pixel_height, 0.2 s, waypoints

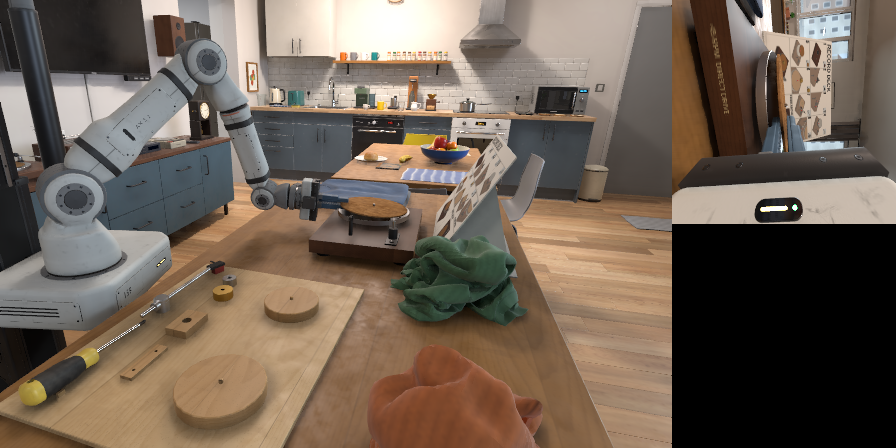R 27 318 1092, 100 8 -5, 8 -100 0, 8. Base. Camera 401, 1 33 94, 100 -2 0

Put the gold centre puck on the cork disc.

R341202083500500500501 B500500500
